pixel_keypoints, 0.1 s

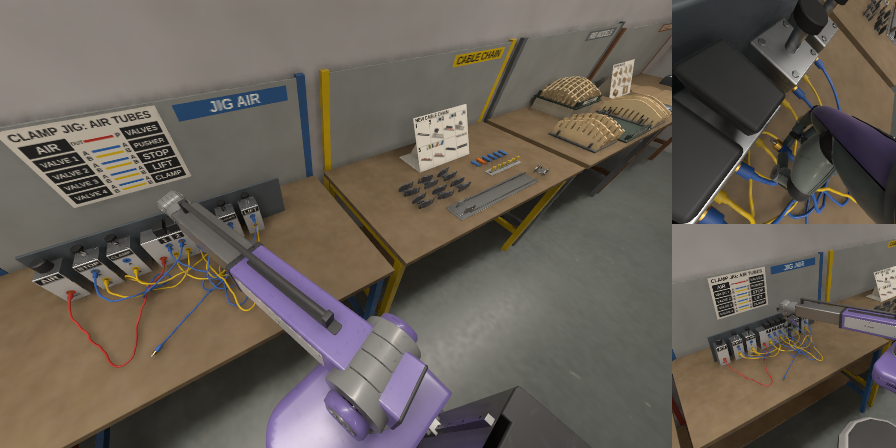R -501 74 951, -33 77 54, 80 -7 60, 0, tips 18 36 104, 19 59 104, 7 32 69, -8 29 64, -17 31 56. Base. Camera 838, 0 -68 -73

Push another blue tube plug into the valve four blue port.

R373486512368524503376523511t500506496i501492495m500500500r499500499l500500501
